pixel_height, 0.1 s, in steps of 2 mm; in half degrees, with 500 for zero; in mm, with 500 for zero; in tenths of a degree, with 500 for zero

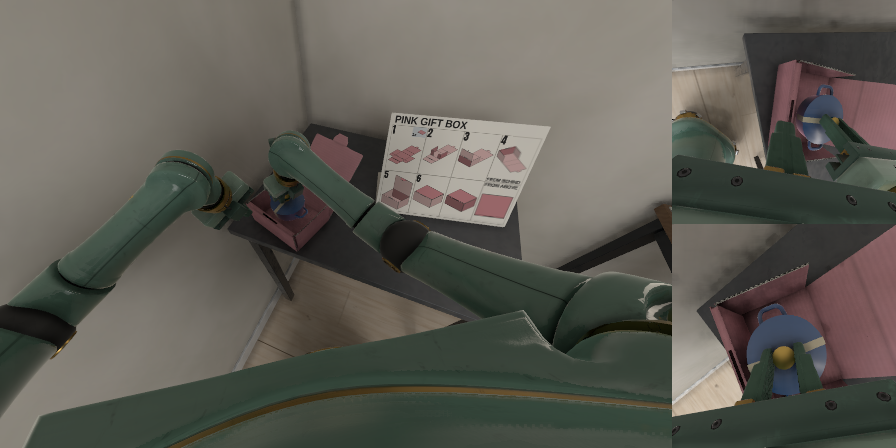R -144 489 433, -25 93 28, 74 -1 68, 24. L -222 438 337, 7 91 42, 64 -36 68, 0. Base. Camera 1461, 0 82 57, 100 0 0

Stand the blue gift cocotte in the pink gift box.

R286200476500500500477 L245211512500500500501 B500500500
